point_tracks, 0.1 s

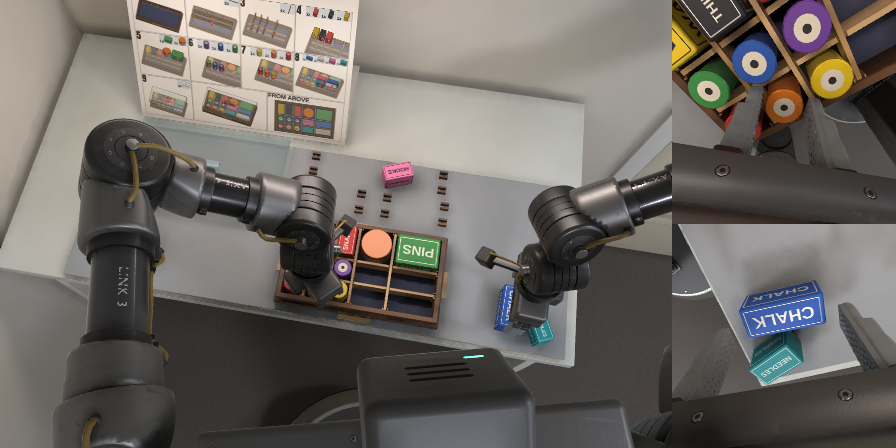R 304 132 1052, 1 35 94, 23 -91 34, 89. L -37 107 1086, 2 36 93, 58 76 -30, 36. Base. Camera 1113, -1 -35 -93
0: (535.4, 282.3, 0.940)
1: (510.1, 332.2, 1.033)
2: (518.8, 270.9, 1.070)
10: (310.1, 264.1, 0.974)
11: (322.9, 297.0, 1.077)
12: (304.8, 271.7, 1.094)
base: (0.000, 0.000, 0.000)

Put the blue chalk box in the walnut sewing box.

0: (535.3, 282.4, 0.940)
1: (510.0, 332.2, 1.033)
2: (518.9, 270.9, 1.070)
10: (309.9, 262.4, 0.966)
11: (322.8, 295.8, 1.070)
12: (304.6, 270.4, 1.087)
